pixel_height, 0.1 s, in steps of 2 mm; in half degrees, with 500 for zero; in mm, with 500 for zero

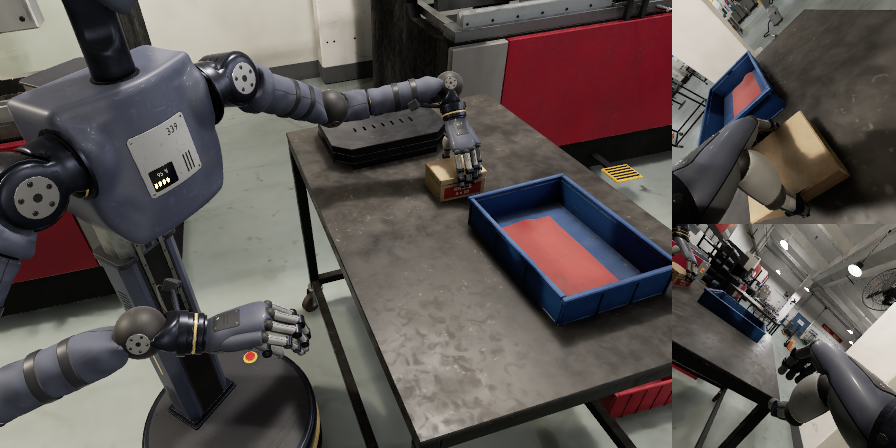R -125 621 498, 57 82 8, 80 -57 17, 36, tips 15 21 125, 21 72 125, 4 72 125, -12 73 121, -27 75 109. L 258 713 1107, 0 100 0, -22 0 97, 96, tips 16 10 123, 21 -107 123, 4 -101 126, -12 -103 122, -28 -102 104. Camera 1616, -5 61 79, 100 8 0

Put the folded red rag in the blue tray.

R288342498500500500501t500500499i500500500m500501500l500500500 L453170453500500500488t497468503i500523505m500506500r500500500l500504502
